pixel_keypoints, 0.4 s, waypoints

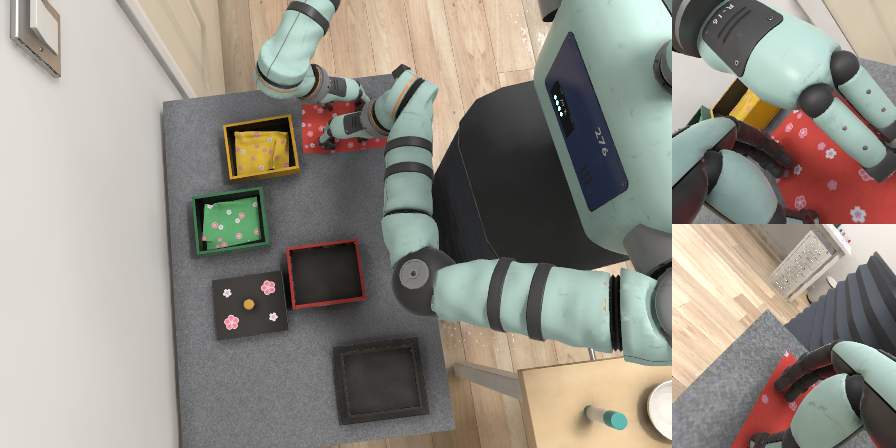R 14 -224 975, 2 22 98, 100 -7 -1, 40, tips 13 13 104, 18 66 105, 3 66 105. L 19 -157 960, 2 21 98, 100 -7 0, 41, tips 13 -13 104, 18 -66 106, 3 -66 105. Base. Camera 918, -2 -21 -98

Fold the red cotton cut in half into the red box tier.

R506276502493325502520323502t500508500i500495500m500497500 L509334502523373502495377502t500493500i500506499m500502500 B500500500
